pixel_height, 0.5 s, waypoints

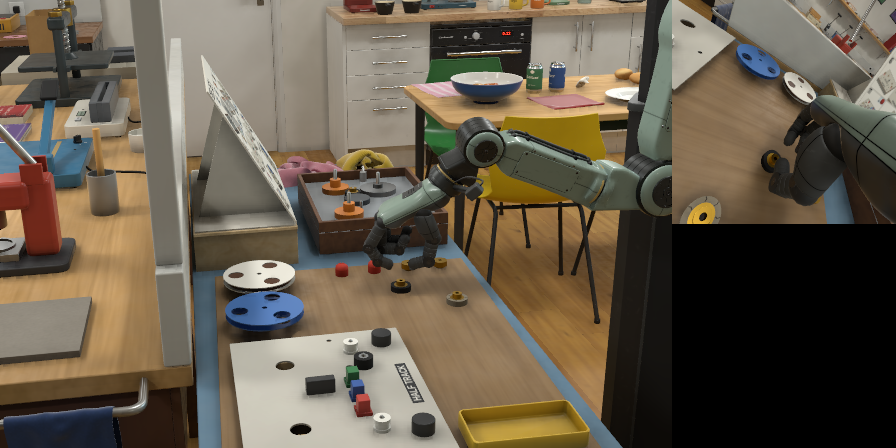R 100 609 1450, -4 100 0, -100 -4 8, 12, tips 22 34 128, 23 78 131, 8 52 89, -13 48 80. Base. Camera 656, -1 34 94, 100 2 0

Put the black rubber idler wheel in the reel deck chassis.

R399284017500500501501t500500500i501501499m500500499r500500499 B500500500
